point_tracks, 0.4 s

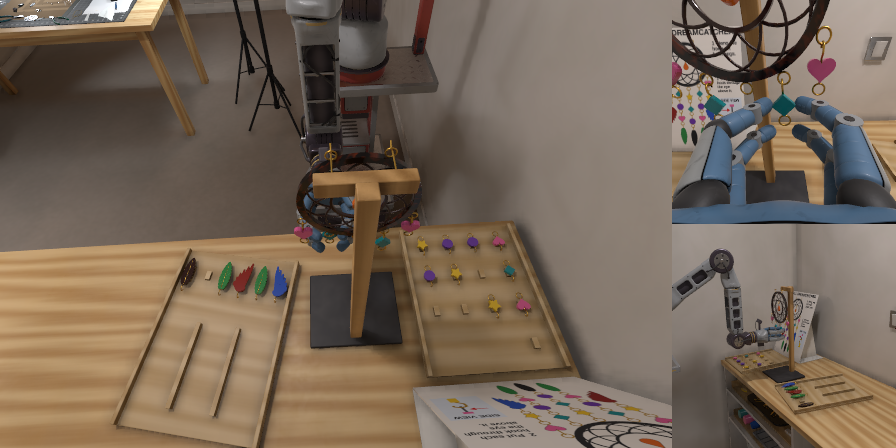R -10 25 571, 6 83 -56, -100 6 -2, 24, tips 18 -20 147, 18 20 147, -18 17 146, -18 -18 146. Base. Camera 1551, -2 -56 -83
0: (326.0, 184.3, 0.638)
1: (341.8, 236.9, 0.572)
2: (316.5, 238.4, 0.571)
3: (0.018, -0.020, 0.147)
4: (0.018, 0.020, 0.147)
5: (-0.018, 0.017, 0.146)
6: (-0.018, -0.018, 0.146)
base: (0.000, 0.000, 0.000)

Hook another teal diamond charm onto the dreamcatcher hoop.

0: (325.9, 186.7, 0.634)
1: (340.7, 240.1, 0.567)
2: (317.3, 241.5, 0.567)
3: (0.018, -0.018, 0.147)
4: (0.018, 0.018, 0.147)
6: (-0.018, -0.017, 0.147)
